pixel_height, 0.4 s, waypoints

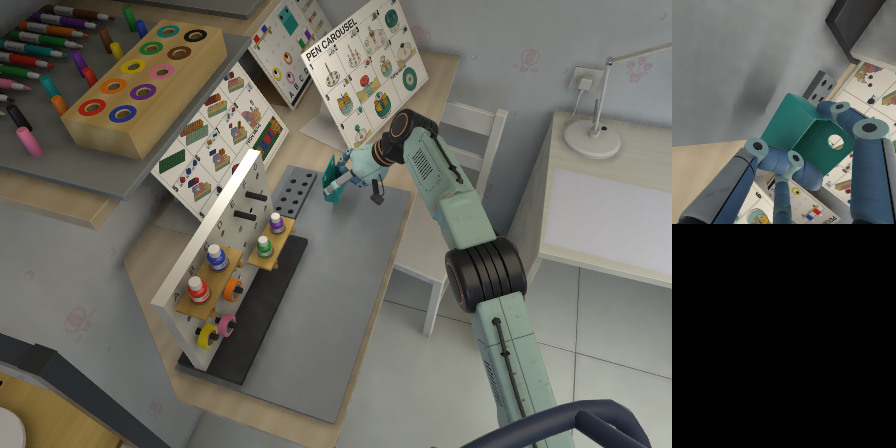R -21 851 794, -59 79 19, -74 -62 26, 70, tips 0 28 99, 46 23 148, -45 22 148. Camera 938, -3 78 62, 100 4 0

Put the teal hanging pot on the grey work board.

R346187042501501499485t500500500i486497499m514497499
